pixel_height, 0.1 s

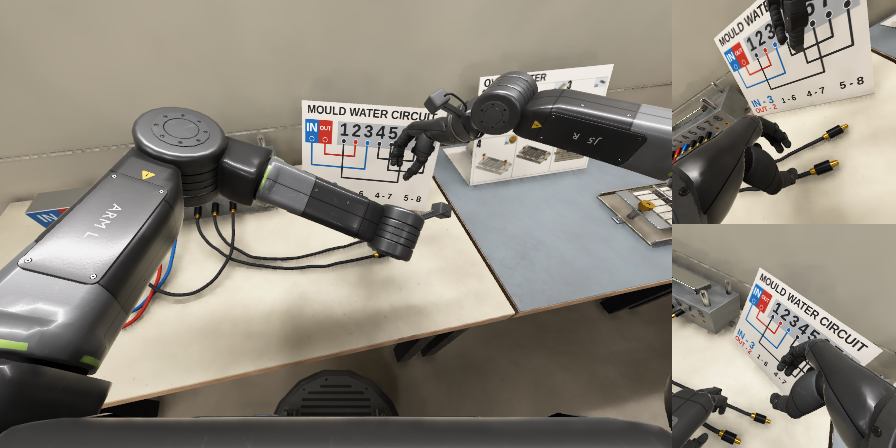R 146 387 455, -32 94 -13, -27 5 96, 34, tips 14 23 125, 24 71 125, 6 72 125, -10 40 66, -21 39 60. L 78 509 351, 8 99 9, 37 5 -93, 31, tips 15 -24 124, 24 -70 125, 6 -69 125, -10 -40 66, -21 -39 60. Base. Head 0 52. Camera 589, 0 79 61, 100 0 0

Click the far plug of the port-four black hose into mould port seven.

R402166203500500500499t500500500i500500500m500500501r500500500l500500500 L376240072502511501500t500500500i500500500m500500500r500500500l500500500 B500500500
